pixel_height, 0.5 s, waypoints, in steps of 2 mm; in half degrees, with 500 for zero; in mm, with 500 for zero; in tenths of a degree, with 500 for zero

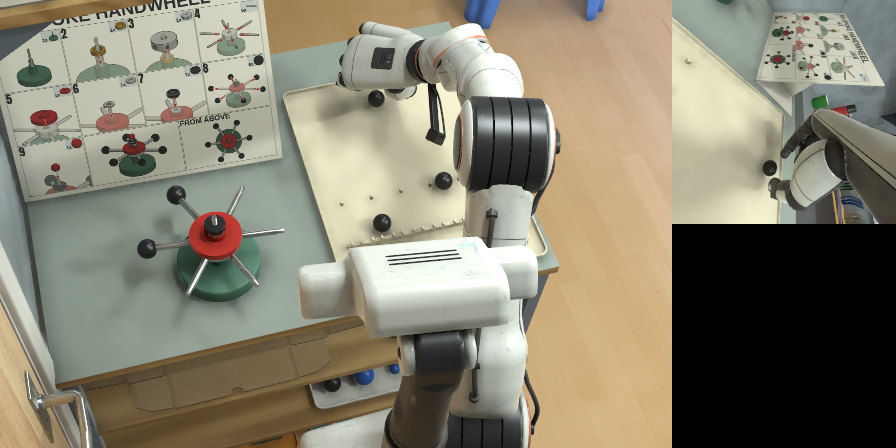R 111 1385 1174, 11 87 49, -97 -1 22, 23, tips 22 35 176, 22 99 178, 9 62 105, -14 57 94, -30 56 84. Base. Camera 2333, 3 84 54, 100 -3 0

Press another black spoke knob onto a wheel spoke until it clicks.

R375096463500500500499t500500500i500499500m500500500r500500500l500501499 B500500500
